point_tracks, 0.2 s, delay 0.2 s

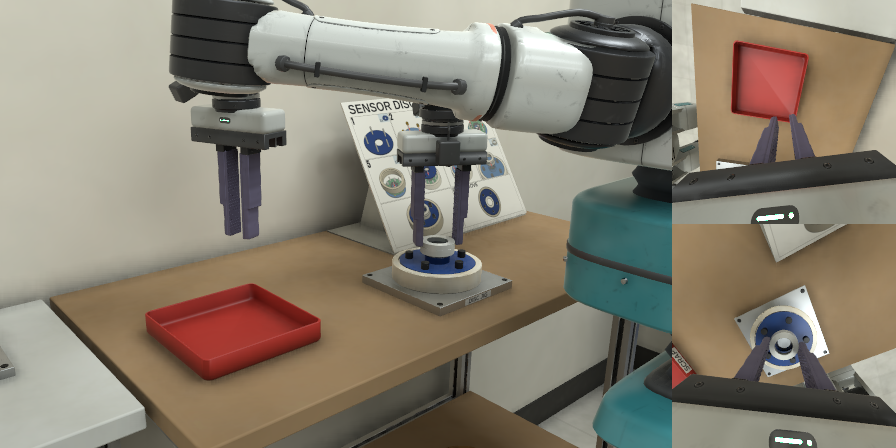R 161 20 1025, 0 96 28, 99 -4 11, 52. L -132 5 905, 0 96 28, -84 -16 52, 22. Base. Camera 1236, 0 -96 -29
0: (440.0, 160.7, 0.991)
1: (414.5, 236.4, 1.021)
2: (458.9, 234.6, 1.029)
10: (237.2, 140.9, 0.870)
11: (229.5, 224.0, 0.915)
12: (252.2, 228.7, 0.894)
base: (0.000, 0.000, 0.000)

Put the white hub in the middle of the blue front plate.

0: (439.8, 168.1, 0.995)
1: (417.4, 243.1, 1.025)
2: (455.6, 241.6, 1.032)
